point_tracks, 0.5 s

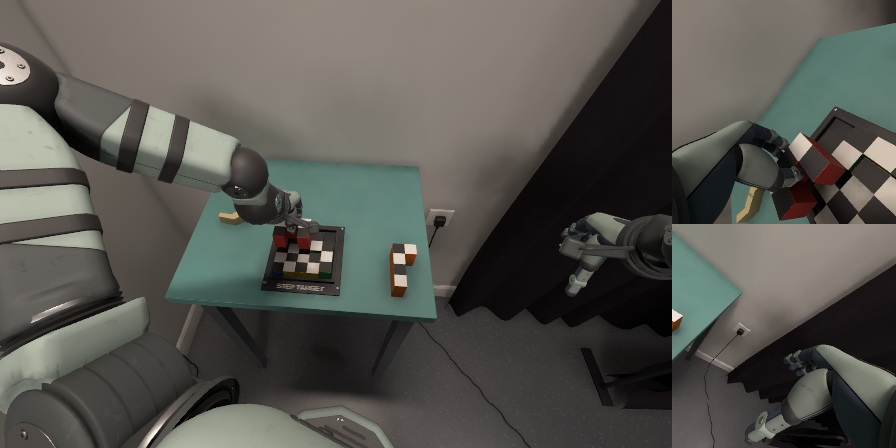R 342 53 441, 0 61 79, 41 -73 55, 81, tips 13 -10 103, 18 89 104, 3 90 105, -11 90 102. L -92 0 665, 1 62 79, -14 78 -61, 20, tips 14 -25 106, 19 -58 106, 3 -57 106, -8 -34 56. Base. Head 24 53. Camera 1463, 0 -61 -80
0: (635.6, 205.4, 0.346)
1: (571.5, 288.6, 0.413)
2: (569.8, 233.5, 0.469)
3: (0.013, -0.010, 0.103)
4: (0.018, 0.089, 0.104)
5: (0.003, 0.090, 0.105)
6: (-0.011, 0.090, 0.102)
10: (285.2, 183.9, 0.571)
11: (290.7, 230.4, 0.653)
12: (294.9, 216.1, 0.677)
13: (0.014, -0.025, 0.106)
14: (0.019, -0.058, 0.106)
15: (0.003, -0.057, 0.106)
16: (-0.008, -0.034, 0.056)
base: (0.000, 0.000, 0.000)
head: (0.417, 0.918)

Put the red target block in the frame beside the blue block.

0: (635.8, 205.4, 0.346)
1: (571.6, 288.6, 0.413)
2: (569.8, 233.5, 0.469)
10: (285.7, 188.8, 0.580)
11: (291.8, 231.3, 0.667)
12: (294.4, 222.4, 0.682)
13: (0.014, -0.044, 0.099)
14: (0.018, -0.049, 0.104)
15: (0.004, -0.047, 0.102)
16: (-0.008, -0.034, 0.055)
